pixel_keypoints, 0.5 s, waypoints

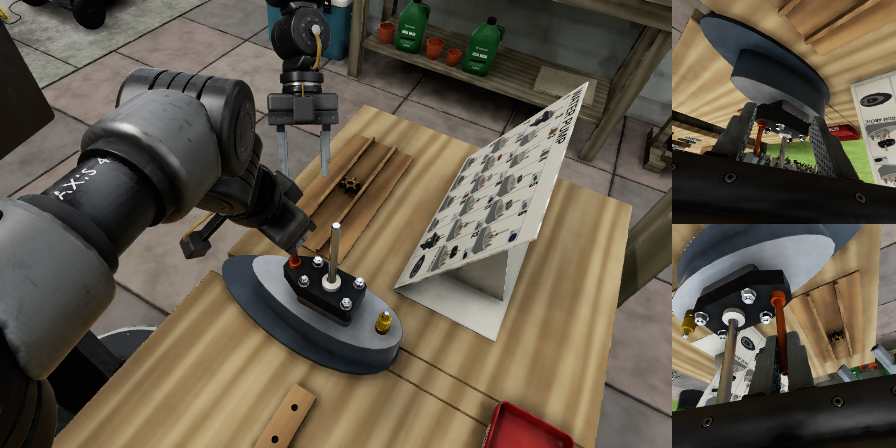R -58 15 586, 25 33 91, -73 -55 40, 8. L -52 -91 701, 2 98 21, 99 -4 10, 54. Base. Camera 1468, 5 -63 -77

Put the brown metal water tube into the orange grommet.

R422469506463522508453510502 L466306500 B500500500
